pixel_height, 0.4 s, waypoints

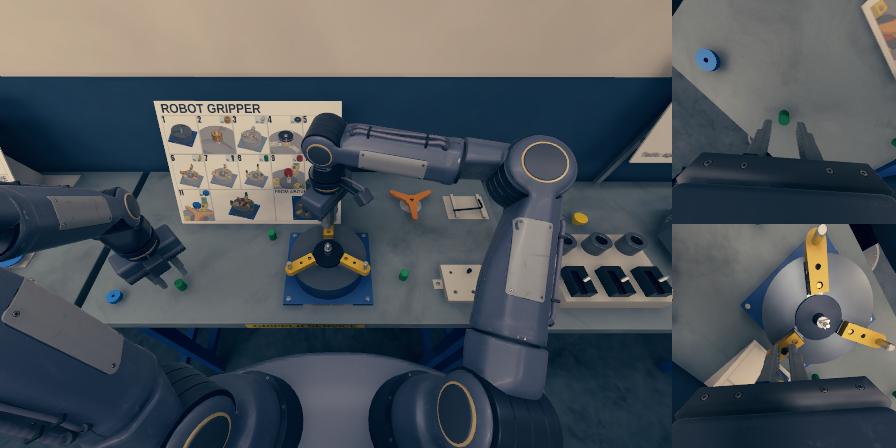R -16 544 397, 0 100 0, -58 0 -81, 13. L -353 586 280, 0 100 0, 71 0 71, 35. Base. Head 0 54. Camera 646, 0 81 58, 100 0 0

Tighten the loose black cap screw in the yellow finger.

R328219102500500500487 L171275060501499501500 B500500500
